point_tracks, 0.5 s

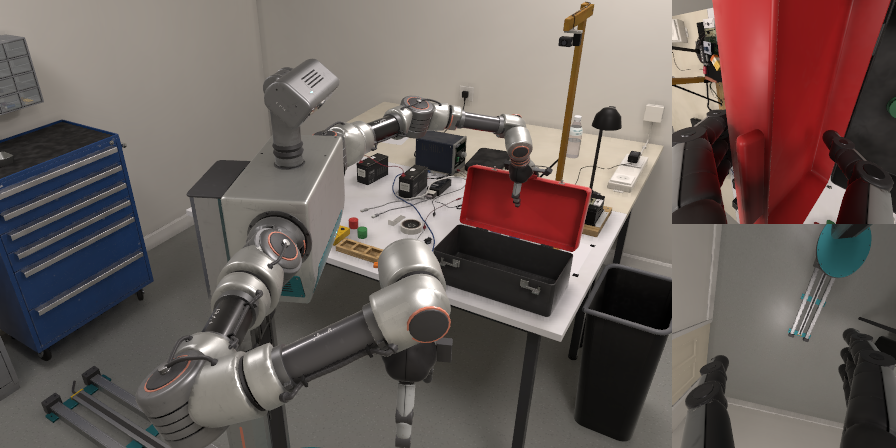R 105 268 865, 5 87 49, 20 -49 85, 126, tips 0 -75 145, 23 74 147, 0 74 147, -23 74 147. L 627 -113 1986, 30 57 77, -47 79 -40, 91, tips 0 55 145, 23 -54 147, 0 -54 147, -23 -54 147. Base. Camera 1167, -5 -87 -49
0: (408.1, 343.2, 0.807)
1: (402.0, 447.3, 0.803)
2: (411.6, 371.8, 0.927)
3: (0.000, -0.075, 0.145)
4: (0.023, 0.074, 0.147)
5: (0.000, 0.074, 0.147)
6: (-0.023, 0.074, 0.147)
10: (519.9, 166.1, 1.894)
11: (516.4, 202.0, 1.964)
12: (528.0, 176.5, 2.008)
13: (0.000, 0.055, 0.145)
14: (0.023, -0.054, 0.147)
15: (0.000, -0.054, 0.147)
16: (-0.023, -0.054, 0.147)
base: (0.000, 0.000, 0.000)

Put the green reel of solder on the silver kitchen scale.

0: (408.2, 343.3, 0.806)
1: (402.0, 447.4, 0.803)
2: (411.6, 371.9, 0.927)
10: (520.7, 157.4, 1.876)
11: (517.1, 193.9, 1.946)
12: (528.8, 168.3, 1.990)
15: (0.000, -0.054, 0.146)
16: (-0.023, -0.053, 0.147)
